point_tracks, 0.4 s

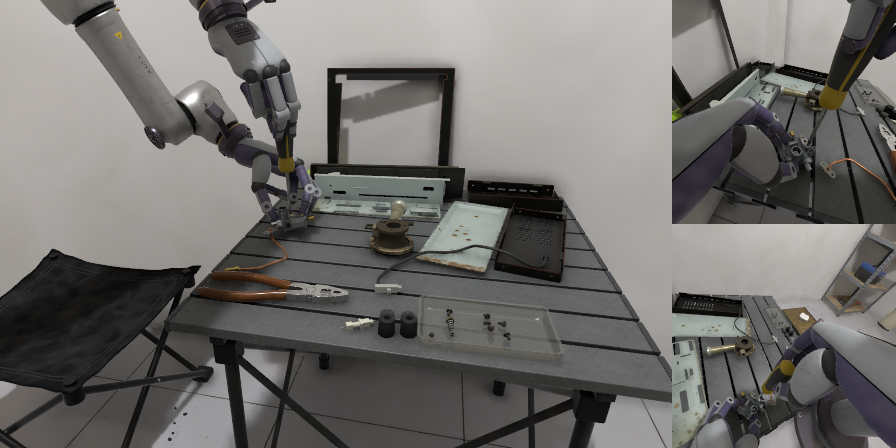R -80 -141 661, 17 82 55, 51 40 -76, 14, tips 13 35 136, 24 68 138, 5 63 137, -11 28 71. L -80 -16 769, 19 95 -23, -95 13 -28, 31, tips 17 -29 136, 24 -73 137, 6 -79 137, -11 -28 70. Camera 320, -1 -91 -40
0: (257.7, 38.1, 0.596)
1: (274.6, 121.9, 0.674)
2: (284.5, 127.7, 0.648)
3: (0.013, 0.035, 0.136)
4: (0.024, 0.068, 0.138)
5: (0.005, 0.063, 0.137)
6: (-0.011, 0.028, 0.071)
10: (275.6, 148.0, 0.797)
11: (272.4, 215.6, 0.762)
12: (302.0, 211.9, 0.776)
13: (0.017, -0.029, 0.136)
14: (0.024, -0.073, 0.137)
15: (0.006, -0.079, 0.137)
16: (-0.011, -0.028, 0.070)

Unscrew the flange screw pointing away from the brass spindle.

0: (258.1, 37.9, 0.595)
1: (276.8, 123.1, 0.668)
2: (282.7, 126.5, 0.653)
3: (0.018, 0.058, 0.128)
4: (0.023, 0.049, 0.131)
5: (0.005, 0.060, 0.135)
6: (-0.011, 0.027, 0.071)
10: (275.4, 151.1, 0.797)
11: (276.6, 218.2, 0.765)
12: (297.3, 215.7, 0.774)
13: (0.013, -0.047, 0.131)
14: (0.025, -0.070, 0.136)
15: (0.004, -0.063, 0.132)
16: (-0.011, -0.028, 0.071)
